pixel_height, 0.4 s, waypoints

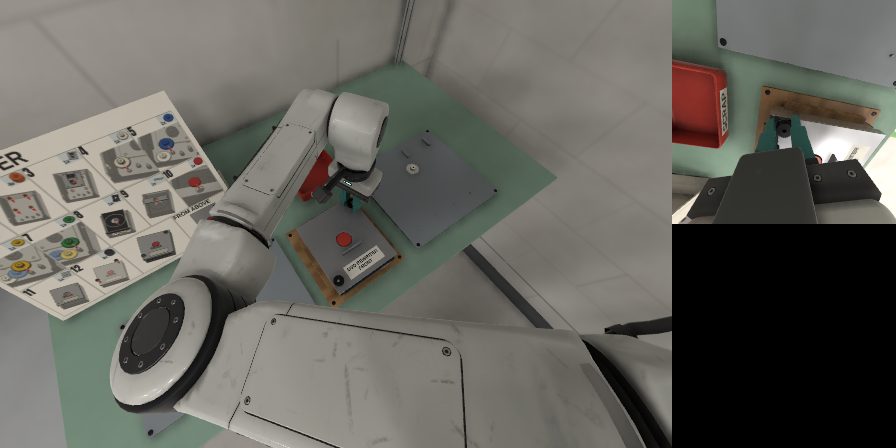R 36 485 291, 0 100 0, 83 0 -55, 21. Base. Head -34 64. Camera 538, 0 90 44, 100 0 0

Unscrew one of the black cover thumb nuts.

R350202054500429500496 B500500500
